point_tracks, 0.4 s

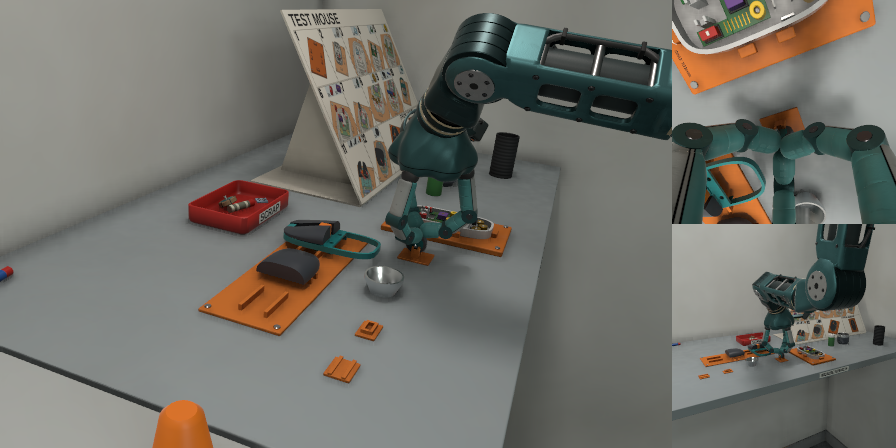R 103 16 723, -6 88 47, 29 46 -84, 4, tips 0 -12 137, 5 3 134, -11 6 138. Base. Camera 307, 8 -92 -38
0: (433.4, 143.7, 0.667)
1: (415.5, 231.9, 0.733)
2: (423.4, 241.2, 0.714)
3: (0.000, -0.012, 0.137)
4: (0.005, 0.003, 0.134)
5: (-0.011, 0.006, 0.138)
base: (0.000, 0.000, 0.000)

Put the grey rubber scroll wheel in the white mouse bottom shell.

0: (434.5, 138.4, 0.665)
1: (417.1, 228.2, 0.729)
2: (423.9, 236.0, 0.712)
3: (0.000, -0.009, 0.134)
5: (-0.005, 0.003, 0.134)
